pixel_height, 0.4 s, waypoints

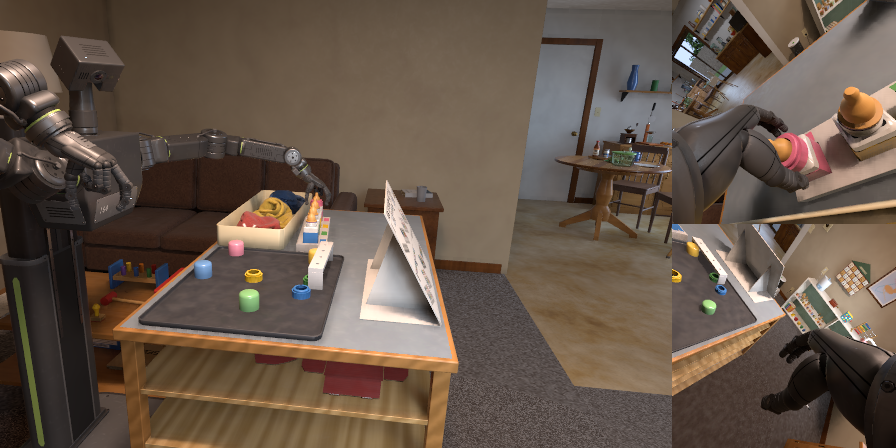R -376 188 730, 0 100 0, 98 0 18, 56, tips 13 5 105, 20 74 105, 5 74 105, -9 34 55, -18 33 50. L -59 417 1770, 0 100 0, -99 0 -16, 63, tips 13 -1 105, 20 -77 105, 5 -77 105, -9 -34 53, -18 -33 48. Base. Camera 521, 1 27 96, 100 -4 0

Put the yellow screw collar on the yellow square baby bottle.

R097202333501499500501t500500500i500500500r500500500l501500499 L315193137500500500501t500500500i500500500m500500500r500500502l501500501 B500501500
